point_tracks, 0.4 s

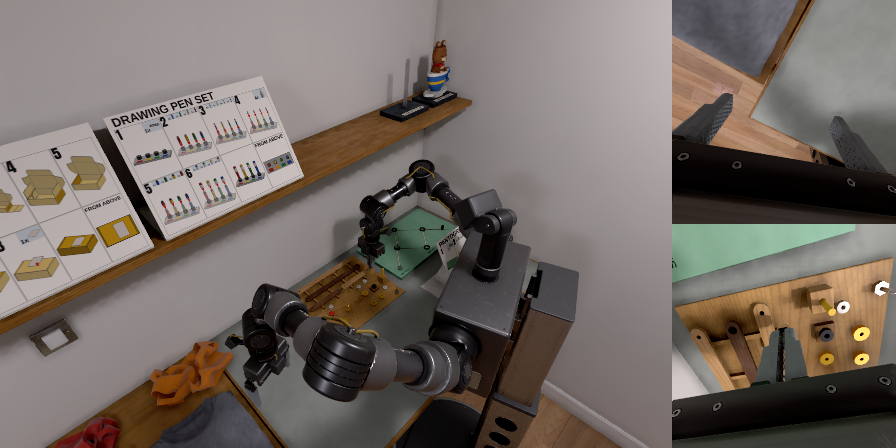R 148 166 1630, 4 80 59, 68 41 -60, 4. L -163 397 972, 4 80 59, 49 -53 69, 110. Base. Camera 1201, -4 -80 -59
0: (370.2, 240.2, 1.558)
1: (367.7, 260.8, 1.637)
2: (371.9, 263.5, 1.623)
10: (263.7, 351.2, 0.901)
11: (285.7, 359.8, 1.017)
12: (254.5, 401.7, 0.927)
base: (0.000, 0.000, 0.000)

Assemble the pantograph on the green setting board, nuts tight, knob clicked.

0: (373.5, 226.2, 1.588)
1: (371.3, 247.3, 1.665)
2: (374.7, 249.4, 1.653)
10: (263.8, 351.1, 0.901)
11: (285.7, 359.7, 1.017)
12: (254.5, 401.6, 0.927)
